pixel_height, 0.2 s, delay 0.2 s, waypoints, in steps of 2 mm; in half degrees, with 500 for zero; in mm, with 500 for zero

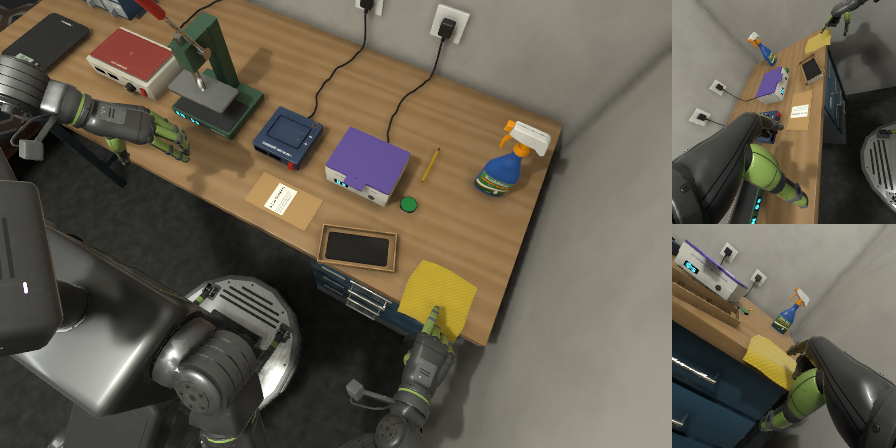R 193 757 53, 28 82 50, 39 -58 72, 71, tips 15 -12 123, 16 106 124, 6 43 75, -10 40 66, -22 39 60. L -366 575 378, 2 100 1, -99 2 -11, 96, tips 15 12 123, 21 -106 124, 4 -106 125, -13 -107 122, -28 -104 102. Camera 1545, 0 93 38, 100 0 0

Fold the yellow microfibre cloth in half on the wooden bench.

R423328393516500491472t500519502i500481502m500500500r500500500l501500500 L154157485500499500500
